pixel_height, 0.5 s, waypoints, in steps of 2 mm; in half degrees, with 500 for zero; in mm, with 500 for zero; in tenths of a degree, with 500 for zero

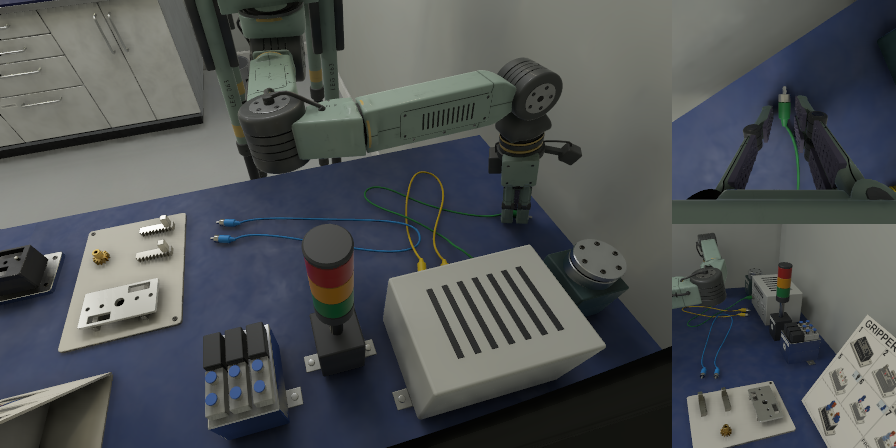R 321 510 445, 25 96 -8, -31 0 -95, 26. Base. Camera 1394, -3 77 63, 100 4 0

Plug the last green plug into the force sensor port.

R513207441500500500474 B500500500
